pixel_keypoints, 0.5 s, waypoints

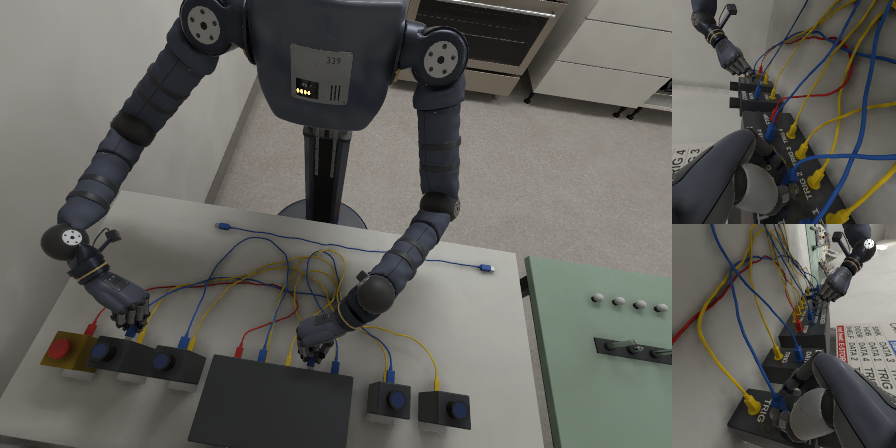R -451 226 707, -14 92 36, 99 16 -1, 3, tips 16 34 124, 16 61 126, 7 45 63, -10 43 56, -22 42 51. L -52 292 702, -13 92 37, 99 15 -2, 3, tips 16 -35 125, 15 -61 126, 7 -45 63, -10 -43 56, -22 -42 51. Base. Camera 850, 7 -48 -87

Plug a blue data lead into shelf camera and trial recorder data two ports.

R291582499293651499300653499t501520493i504479492r500500500l500500500 L482632499479699499471697499t501477491i504522491m500500500r500500500l500500500 B500500500
